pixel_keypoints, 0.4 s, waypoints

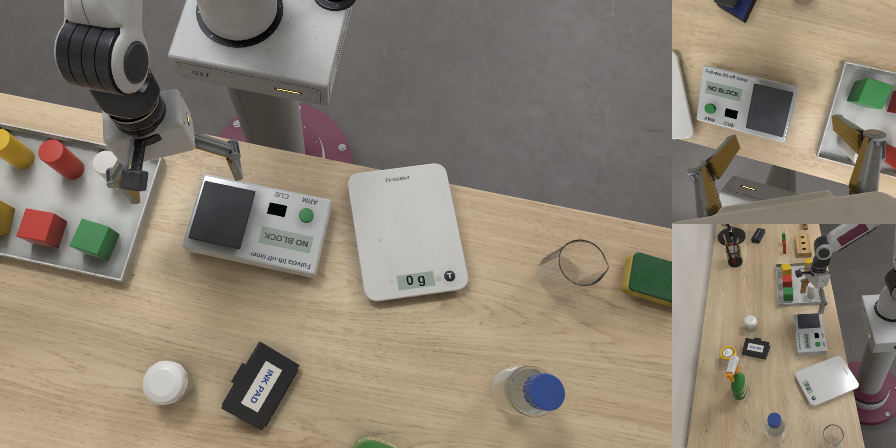R -223 -57 837, 8 43 90, -97 23 -2, 144. Camera 903, 0 -27 -96

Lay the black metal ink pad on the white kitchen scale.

R330505456418518464321625434
